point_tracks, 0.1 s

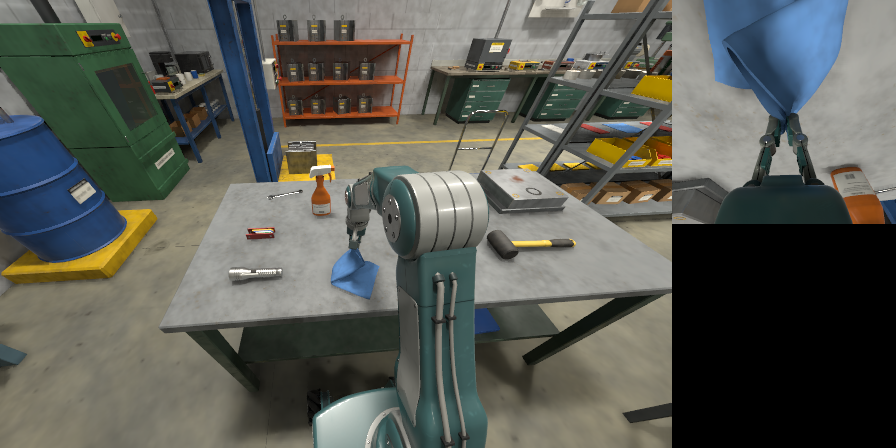R 63 72 755, -1 74 67, -99 -9 8, 6. Base. Head -8 42. Camera 630, 0 -74 -67
0: (356.3, 217.4, 0.675)
1: (357.5, 244.7, 0.754)
2: (349.8, 243.9, 0.757)
base: (0.000, 0.000, 0.000)
head: (-0.140, 0.733)

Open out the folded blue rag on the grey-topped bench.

0: (349.7, 205.9, 0.670)
1: (351.6, 234.4, 0.750)
2: (343.9, 234.3, 0.750)
